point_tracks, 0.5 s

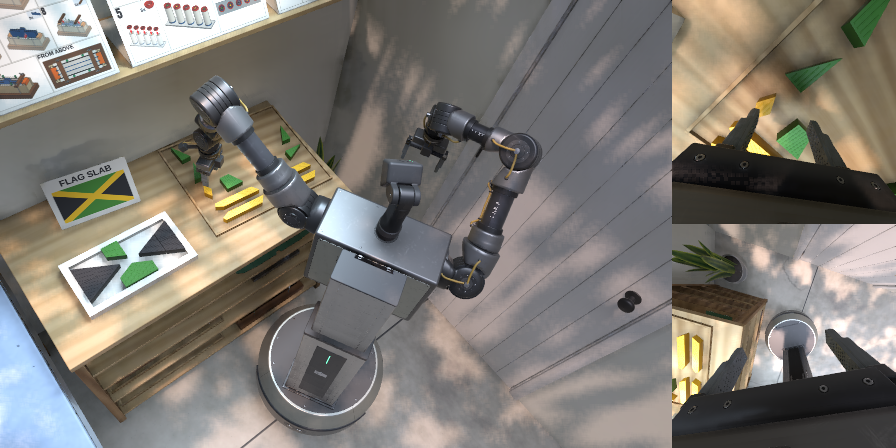R 284 -211 1741, -17 52 84, 92 39 -5, 110. L -438 -171 1799, -18 52 84, 27 -79 55, 67. Base. Camera 1574, 17 -52 -84
0: (431.0, 137.0, 1.641)
1: (401.5, 153.0, 1.744)
2: (437.3, 167.9, 1.738)
10: (208.3, 152.2, 1.699)
11: (214.3, 164.9, 1.823)
12: (204.1, 183.3, 1.775)
base: (0.000, 0.000, 0.000)

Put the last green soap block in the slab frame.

0: (431.1, 137.1, 1.640)
1: (401.5, 153.1, 1.744)
2: (437.3, 167.9, 1.738)
10: (224.5, 151.1, 1.724)
11: (233.0, 165.4, 1.847)
12: (216.5, 180.1, 1.802)
